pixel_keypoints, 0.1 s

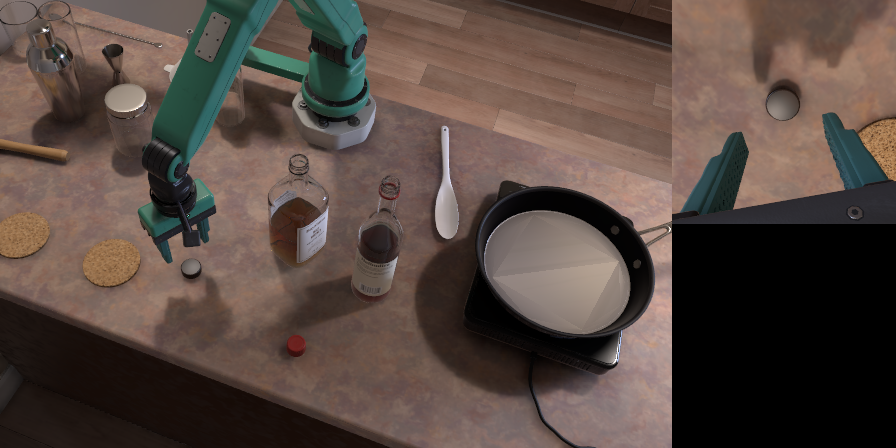R -255 35 1158, -6 58 81, -79 47 -39, 60. Camera 1969, 6 -58 -81

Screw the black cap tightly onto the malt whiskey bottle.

R342474509370520507332552509
